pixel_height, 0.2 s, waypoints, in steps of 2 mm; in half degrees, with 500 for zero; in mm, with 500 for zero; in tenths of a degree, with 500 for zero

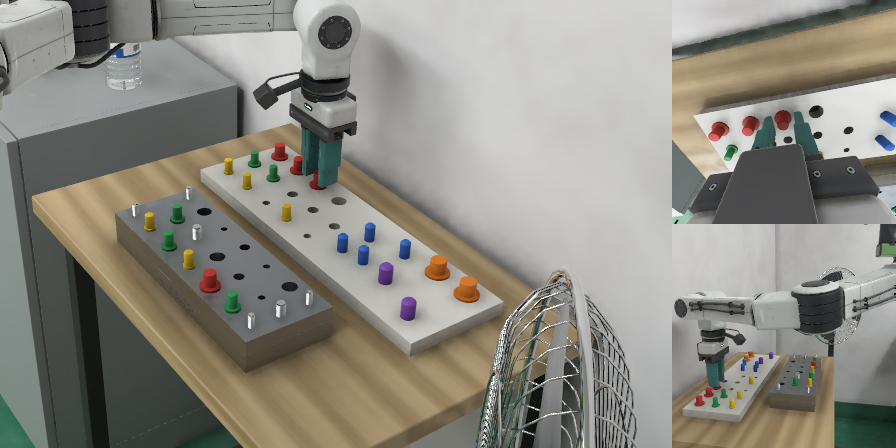R 14 714 1267, 0 100 0, 59 0 -81, 29. Base. Camera 1560, 3 54 84, 100 -5 0

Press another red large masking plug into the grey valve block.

R318175419500500500500
